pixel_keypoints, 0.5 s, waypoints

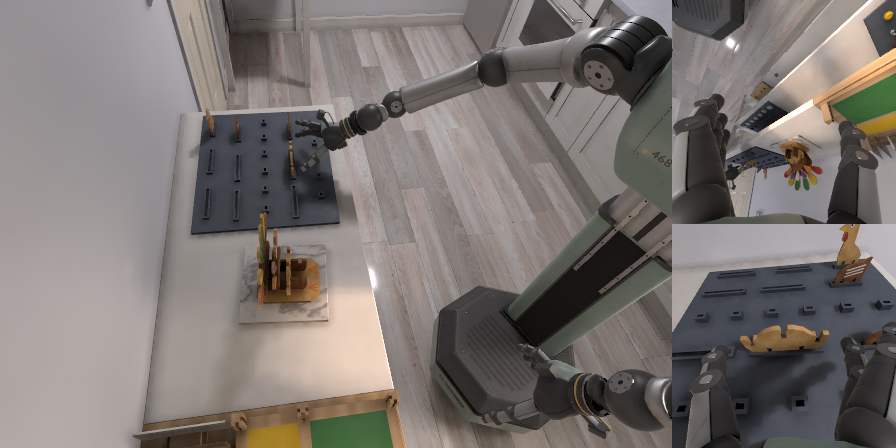R -106 -225 1243, -88 36 32, -12 -81 57, 126, tips 0 -76 145, 23 103 129, 0 74 147, -23 103 129. L 325 300 750, -34 28 90, -69 57 -44, 126, tips 0 76 145, 23 -74 147, 0 -74 147, -23 -74 147. Base. Camera 954, 4 -58 -81

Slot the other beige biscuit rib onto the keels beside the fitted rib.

R491371509458421509455371509t500500500i500500500m500500500r500501499 L729748499653785500692698500 B500500500
